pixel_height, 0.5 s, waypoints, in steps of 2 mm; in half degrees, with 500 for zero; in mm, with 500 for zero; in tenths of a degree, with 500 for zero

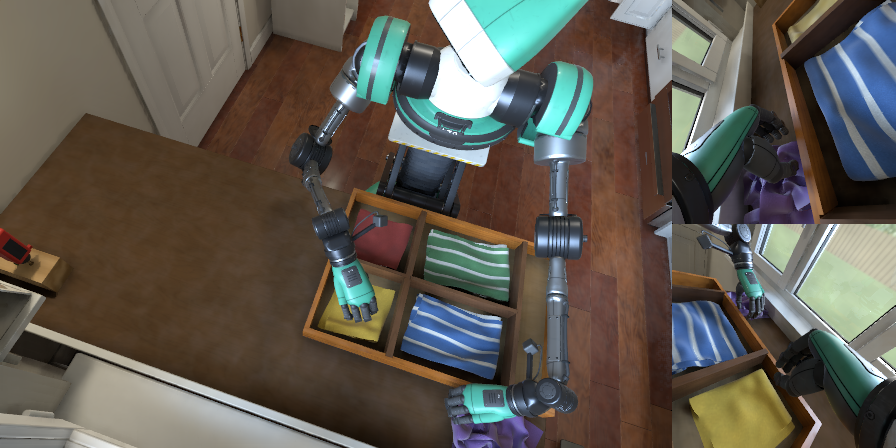R 135 896 271, 25 95 -19, 29 -26 -92, 6, tips 15 37 124, 21 58 125, 4 57 125, -12 58 122, -28 60 109. L 371 997 80, -1 99 -12, 100 0 -10, 44, tips 15 -17 124, 21 -76 125, 4 -76 125, -12 -77 121, -28 -78 109. Base. Camera 1764, 6 88 47, 100 -7 0

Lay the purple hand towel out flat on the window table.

R366306434500500500501t500500500i500500500m500500500r500500500l500500500 L463403375500500500501t500500500i500500500m500500500r500501500l500500500 B500500500
